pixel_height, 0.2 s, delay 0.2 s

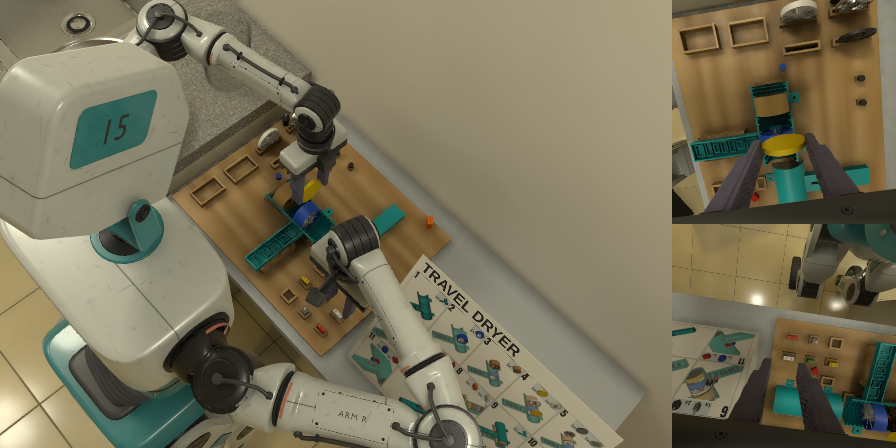R 91 1123 424, 0 100 0, -69 0 72, 34. L 34 1153 679, -1 100 0, 73 1 68, 57. Base. Camera 1279, 7 89 46, 100 -7 0

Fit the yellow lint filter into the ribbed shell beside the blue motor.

R339301157500500500500 L316214082499500499490 B500500500
